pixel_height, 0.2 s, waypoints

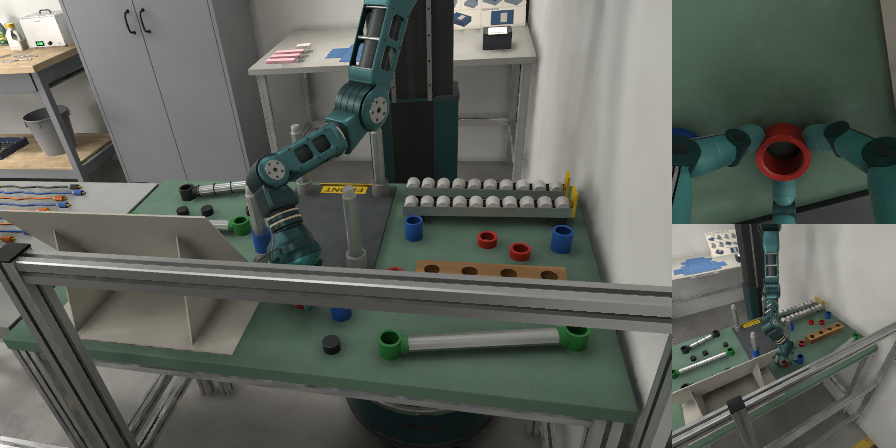R -139 646 757, 0 100 -1, -44 1 90, 34, tips 0 -26 152, 21 12 152, -22 13 152. Base. Camera 664, -6 54 84, 99 11 0

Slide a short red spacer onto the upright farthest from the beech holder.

R301288034500501500485t500512496i484491492m516491493 B500500500
